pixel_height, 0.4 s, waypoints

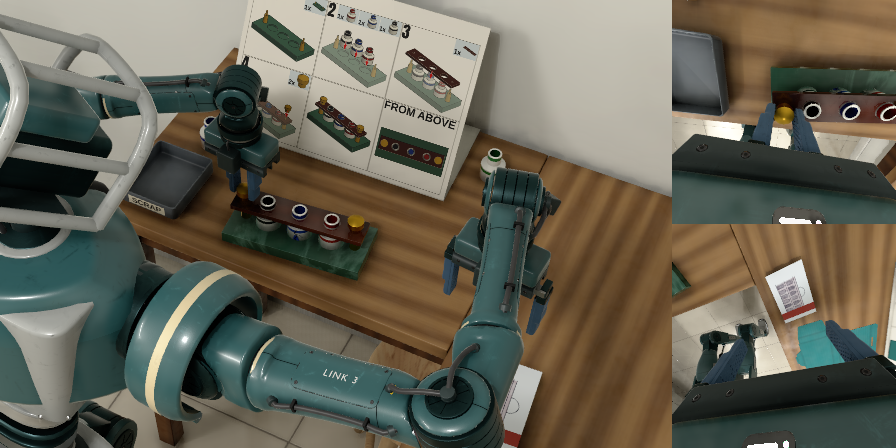R 224 1170 879, 0 100 0, 85 0 -52, 110. L -123 1324 1223, 0 100 0, 85 0 -52, 26. Base. Camera 1412, 1 76 65, 100 -2 0

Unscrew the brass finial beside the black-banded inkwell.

L244187088500500500514 B500500500
